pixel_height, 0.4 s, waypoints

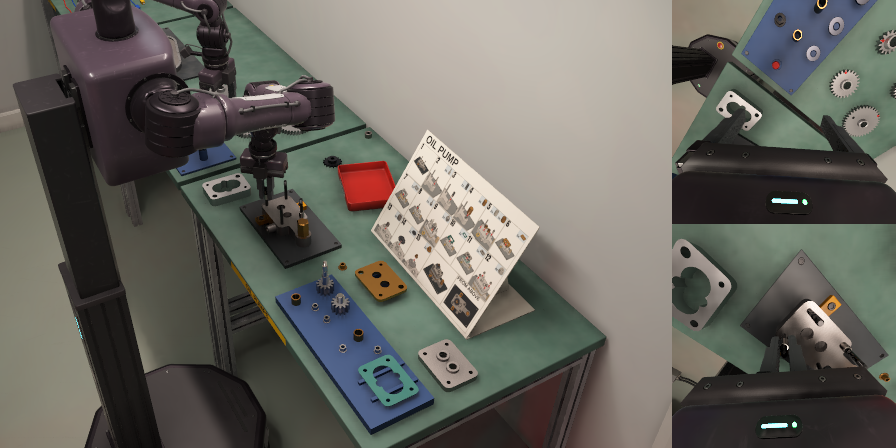R -183 1199 1586, 0 100 0, 98 0 -22, 12. L -317 1085 1838, 0 100 0, 43 0 91, 110. Base. Camera 1256, 0 63 77, 100 0 0

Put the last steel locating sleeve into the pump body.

R266196046500500500488 L220104171 B500500500
